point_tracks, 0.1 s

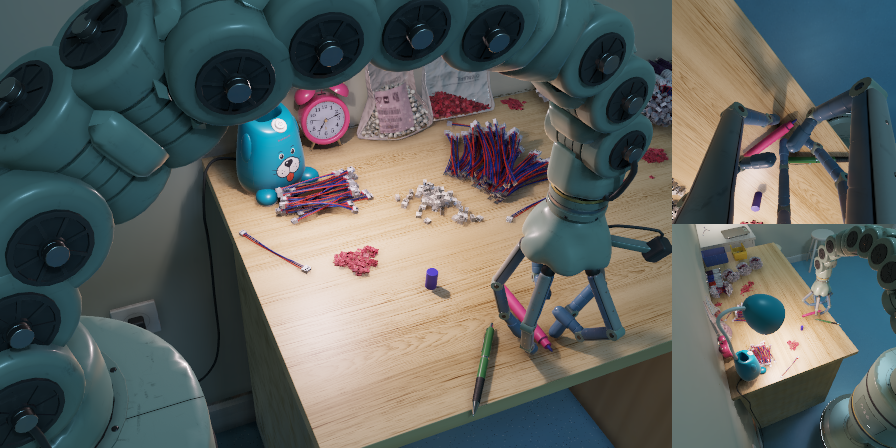R 246 133 817, 1 77 63, -96 19 -23, 28, tips 0 -20 191, 15 -5 133, 12 17 192, -12 16 192, -15 -5 133. Camera 634, 0 -77 -63
0: (559.3, 259.7, 0.741)
1: (556.4, 328.4, 0.823)
2: (521.0, 337.5, 0.812)
3: (0.000, -0.020, 0.191)
4: (0.015, -0.005, 0.133)
5: (0.012, 0.017, 0.192)
6: (-0.012, 0.016, 0.192)
7: (-0.015, -0.005, 0.133)

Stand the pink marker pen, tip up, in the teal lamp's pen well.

0: (559.2, 259.7, 0.741)
1: (556.4, 328.5, 0.823)
2: (520.9, 337.6, 0.812)
5: (0.012, 0.016, 0.192)
